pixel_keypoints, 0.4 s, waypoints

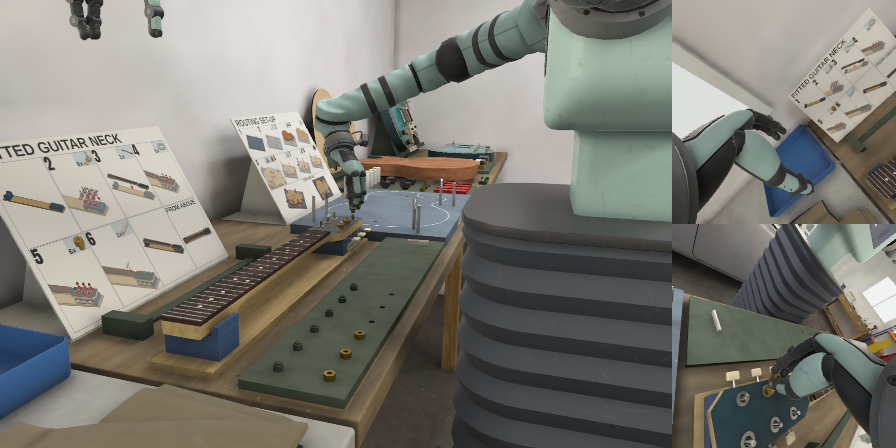R 37 -43 1185, -1 98 22, 35 21 -91, 5, tips 13 30 104, 20 46 105, 6 50 105. L -227 -208 599, 0 97 24, 94 8 -32, 70, tips 12 2 105, 18 -80 105, 3 -81 105. Base. Camera 329, 0 -97 -24

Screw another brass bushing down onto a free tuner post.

R516383525513465523518468529t500507498i499497499m500496498 L276089500t500500500i500500500m500500500 B500500500
